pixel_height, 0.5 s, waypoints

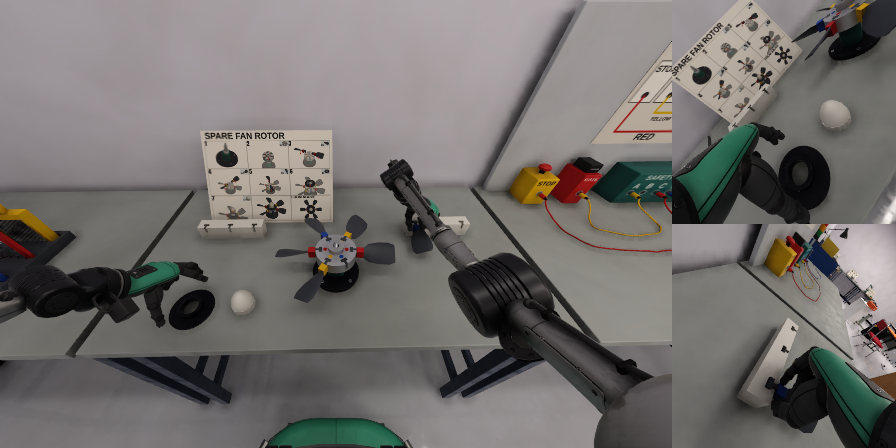R 252 486 502, 0 100 0, 100 0 2, 11, tips 15 28 124, 15 66 125, 7 43 74, -10 40 66, -21 39 59. L -356 480 261, 1 100 0, -34 1 -94, 96, tips 15 12 123, 24 -106 124, 6 -106 125, -10 -41 65, -22 -39 59. Base. Head 0 39. Camera 537, 0 69 73, 100 0 0

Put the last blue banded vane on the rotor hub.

R416226051500500499491t500506500i501492500m500500500r500500500l500500500 L181297057500501500500t500500500i500501500m500500500r500500499l500500500 B500500500
